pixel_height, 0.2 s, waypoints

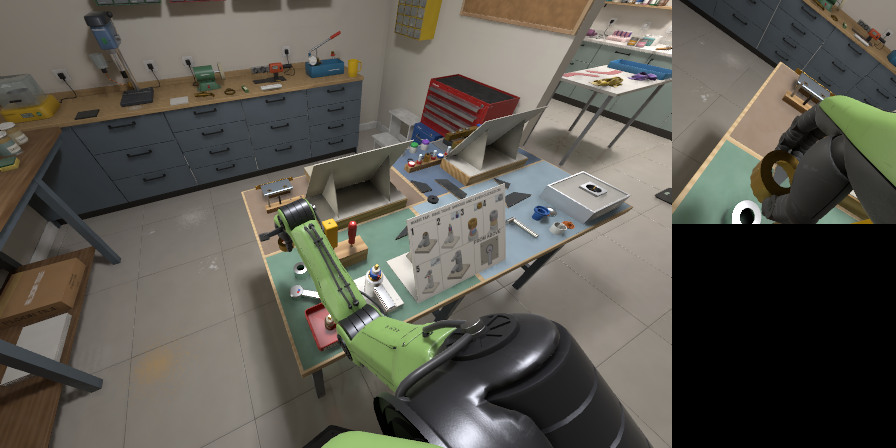R -151 596 503, -2 100 0, -42 -1 91, 39, tips 15 20 124, 25 75 125, 7 74 125, -10 43 56. Base. Head -33 46. Camera 805, 0 72 70, 100 0 0

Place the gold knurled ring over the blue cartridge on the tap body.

R297235246499514500485t505540485i497478495m499480493r500500500 B500500500 E501500
